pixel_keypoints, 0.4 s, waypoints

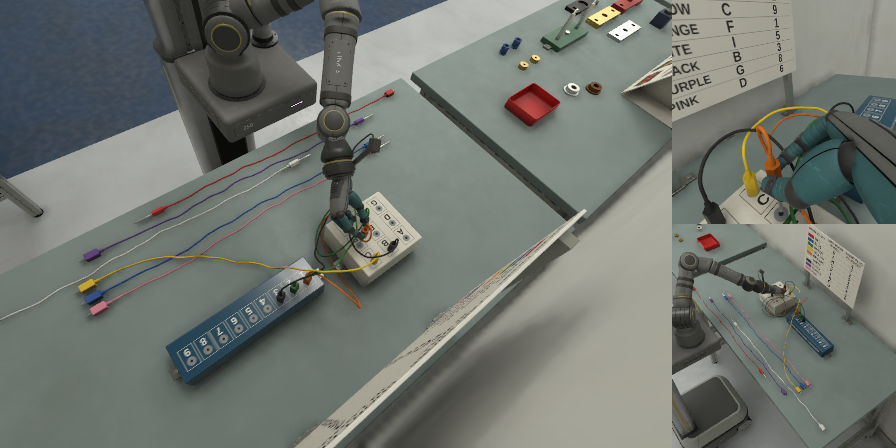R 54 14 702, 58 72 38, -54 69 -48, 3, tips 13 29 104, 13 50 105, 6 38 53. Base. Camera 747, 10 -48 -87

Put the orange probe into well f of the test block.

R491443505529506503525515507t501506498i501494498m500500500 B500500500
